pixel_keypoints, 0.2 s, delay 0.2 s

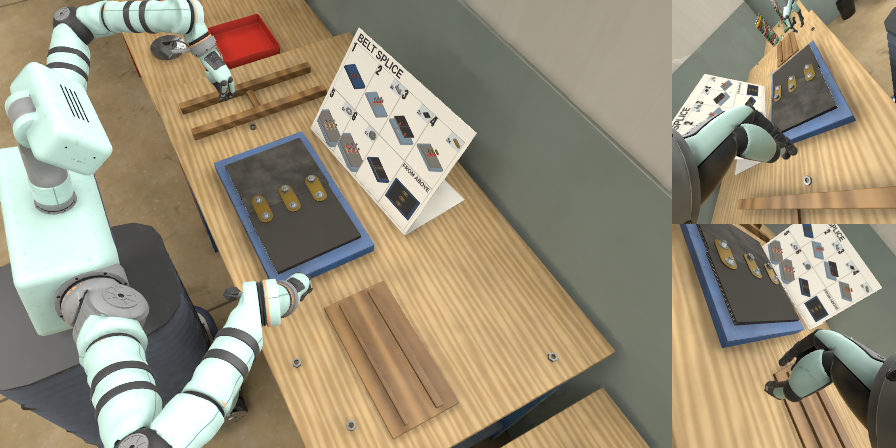R -79 157 1038, 0 55 83, 57 -68 46, 16, tips 13 19 104, 13 60 105, 5 36 62. L -278 -314 1269, -2 55 83, -78 -53 34, 0, tips 11 -47 100, 16 -33 102, 4 -37 103. Base. Camera 1887, 0 -55 -83

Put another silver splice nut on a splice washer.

R451642455453689460460669459t500500500i500500500m500500500 L379251500t503497498i500502499m500500499
